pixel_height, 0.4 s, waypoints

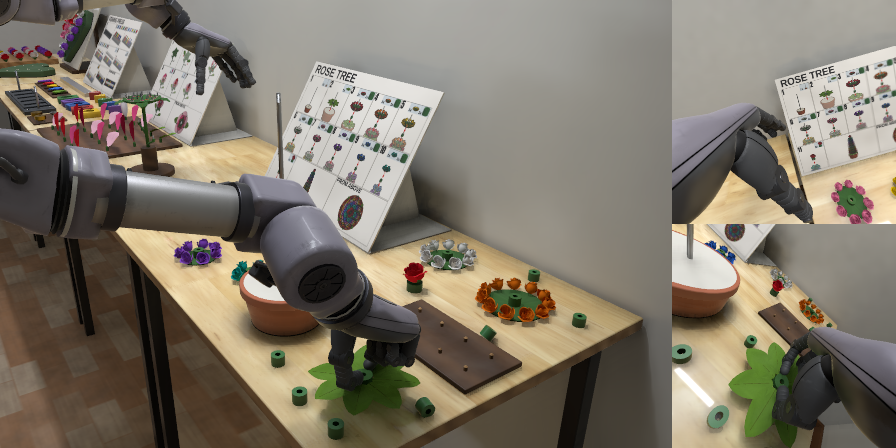R 35 444 589, -1 100 0, 69 1 72, 7, tips 15 30 108, 22 59 110, 5 45 64, -12 42 58, -28 39 52. L -231 235 1295, 26 93 -27, -77 4 -64, 96, tips 15 12 123, 26 -105 124, 5 -106 125, -16 -106 122, -40 -102 103. Base. Camera 468, 0 39 92, 100 0 0

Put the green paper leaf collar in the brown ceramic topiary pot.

R355256162500481500493t501505498i500496498m500500500r500499501l500499500 L207093244516505473500t500500500i500500500m500500500
